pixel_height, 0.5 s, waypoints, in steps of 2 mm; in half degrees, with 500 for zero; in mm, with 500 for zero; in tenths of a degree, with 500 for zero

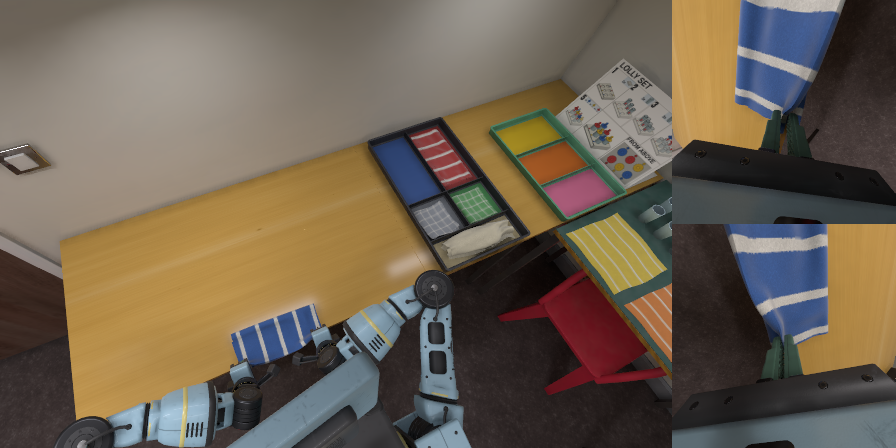R -10 1103 194, -22 83 51, -34 -56 76, 3. L -221 1104 101, -23 83 51, 33 56 -76, 10. Base. Camera 1943, 4 89 46, 100 -4 0

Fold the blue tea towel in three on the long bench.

R316331422500500501520 L244363423500500499515
